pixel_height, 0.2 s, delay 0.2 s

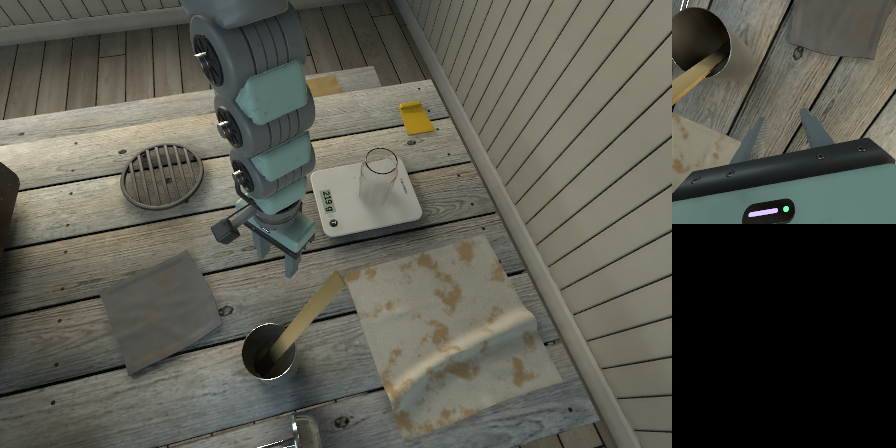R -82 611 242, -8 99 -11, -82 0 57, 50. Camera 726, 3 89 46, 100 -3 0

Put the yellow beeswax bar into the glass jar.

R283242098476487514500
